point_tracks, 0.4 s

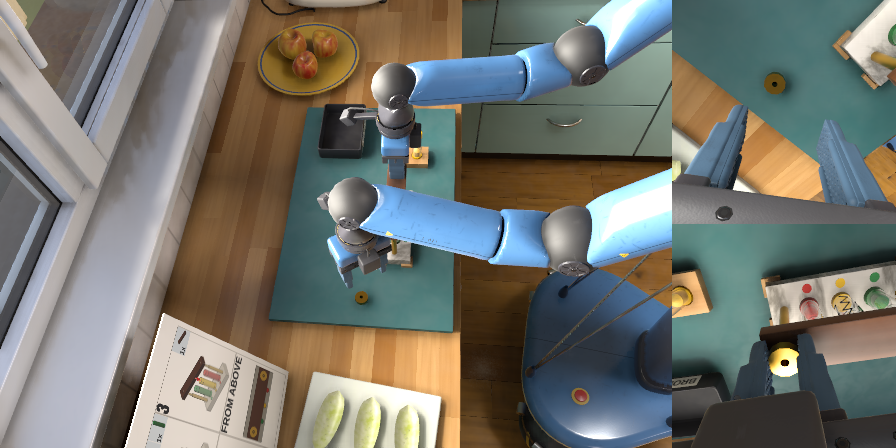R 122 -114 1147, 11 51 85, -9 86 -51, 23. L 50 85 1042, 11 52 85, 90 -41 14, 56. Camera 1066, -11 -52 -85
0: (394.7, 126.1, 1.045)
1: (396.6, 157.1, 1.158)
2: (395.9, 174.6, 1.136)
10: (357.7, 237.1, 0.940)
11: (381.4, 261.3, 1.047)
12: (343.8, 279.3, 1.037)

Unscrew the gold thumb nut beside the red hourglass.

0: (395.3, 125.5, 1.043)
1: (396.9, 154.5, 1.159)
2: (396.0, 176.8, 1.131)
10: (358.0, 237.0, 0.940)
11: (381.7, 261.3, 1.047)
12: (344.0, 279.2, 1.036)
